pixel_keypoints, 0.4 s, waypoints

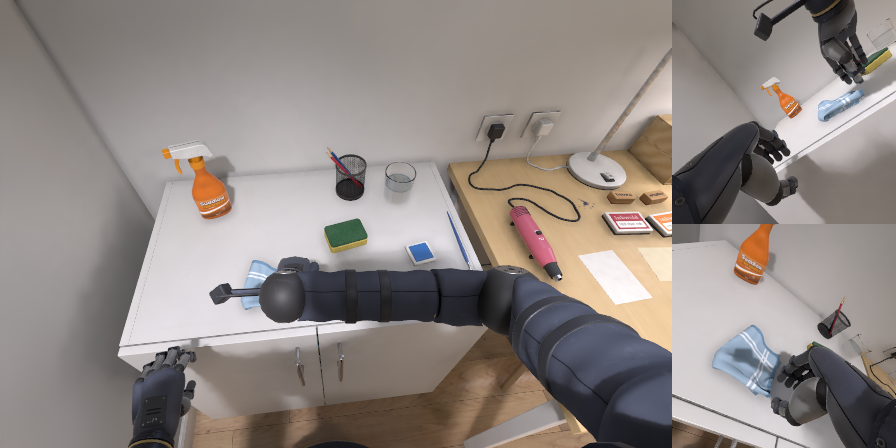R -89 145 696, 0 63 77, -2 -77 63, 22, tips 15 29 124, 21 65 125, 4 65 125, -12 66 122, -27 68 110. L -267 271 616, -9 10 99, 14 99 -9, 31, tips 15 -24 124, 21 -70 125, 4 -70 125, -13 -70 121, -28 -72 109. Camera 1444, 0 -63 -77

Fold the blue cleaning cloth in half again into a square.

R446573528451628527453606521t500502500i500497500m500497500r500497500l500497500 L327761500t500500500i500500500m500500500r500500500l500500500
